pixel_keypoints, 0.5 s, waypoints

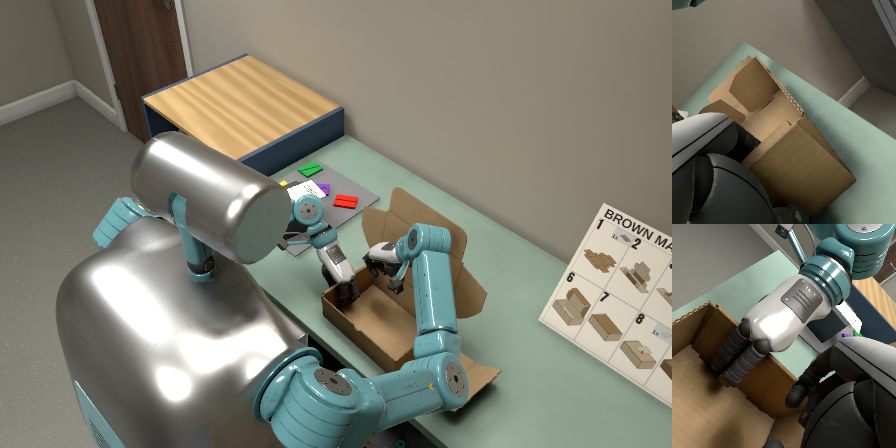R 105 130 1419, 3 73 69, -64 -51 57, 19, tips 17 23 107, 17 71 108, 6 43 75. L 11 172 1478, 8 79 60, -65 -42 63, 3, tips 15 -37 123, 21 -55 125, 4 -55 124. Base. Camera 1146, 0 -74 -67

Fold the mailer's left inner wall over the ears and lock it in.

R536518513542581513530567513t500500500i500500500m500500500 L500551500502607499506613501t503472487i498521490m501512493 B500500500
